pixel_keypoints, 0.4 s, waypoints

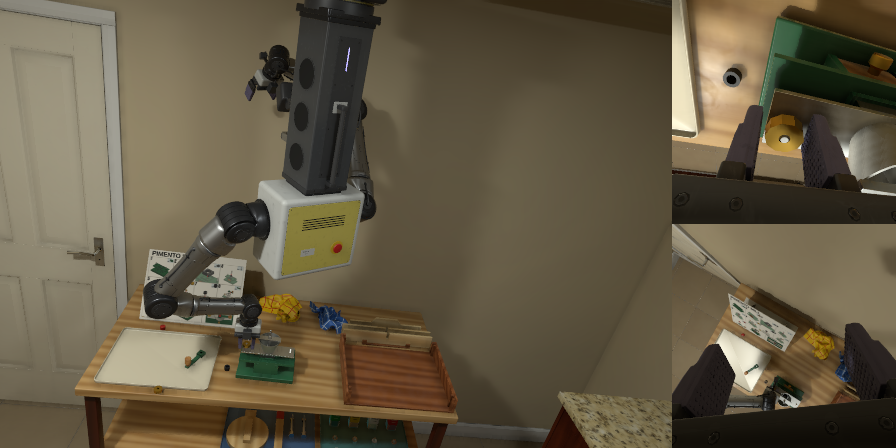R -280 -482 1693, -48 48 73, 75 -21 63, 94. L -343 460 1748, -15 90 42, 98 10 14, 36. Base. Camera 1315, 16 -90 -42

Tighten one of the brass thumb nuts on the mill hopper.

R436271500 L413639500415671511406683489 B500500500
